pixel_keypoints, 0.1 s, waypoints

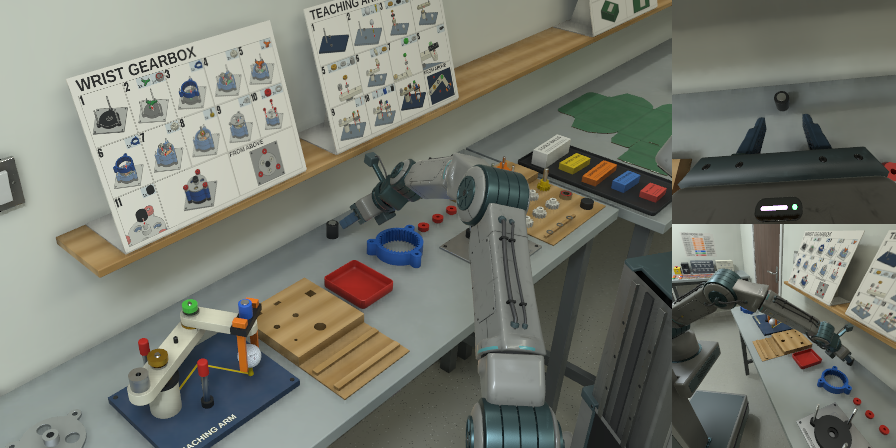R 42 -14 1723, -50 34 80, 70 -38 60, 52. Base. Camera 989, 0 -84 -54

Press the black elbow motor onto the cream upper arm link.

R529450518490488518512470517 B500500500
